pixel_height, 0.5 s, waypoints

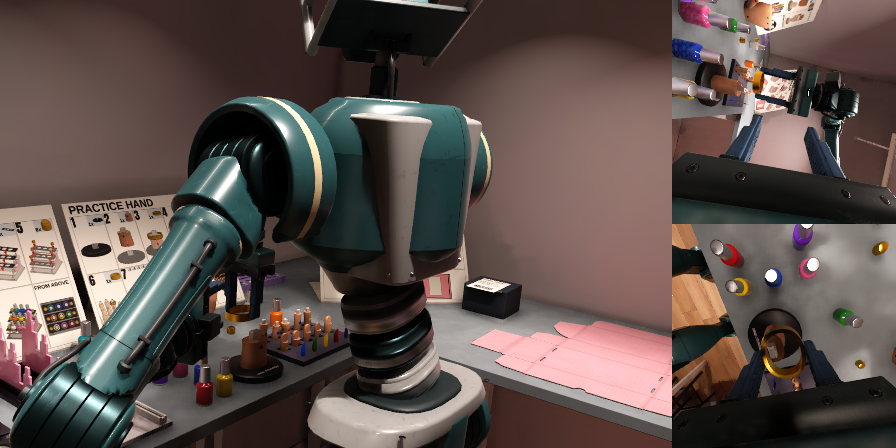R -148 400 1214, 0 100 0, -80 0 60, 52. L -172 344 1046, 26 0 97, 0 -100 0, 56. Base. Camera 527, 1 18 98, 100 -7 0

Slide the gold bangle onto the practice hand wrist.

R255316112500500499491 L215305183
